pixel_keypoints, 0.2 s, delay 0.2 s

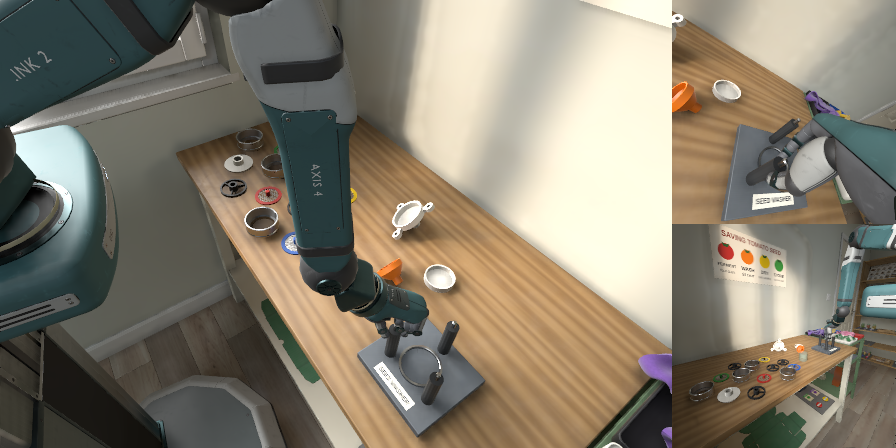R 103 183 673, 0 69 72, 100 -2 2, 8, tips 15 30 125, 15 61 125, 7 45 69. Camera 718, 0 -69 -72

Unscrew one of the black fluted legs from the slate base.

R568599500554659500565658500t495512498i505490497m500500499
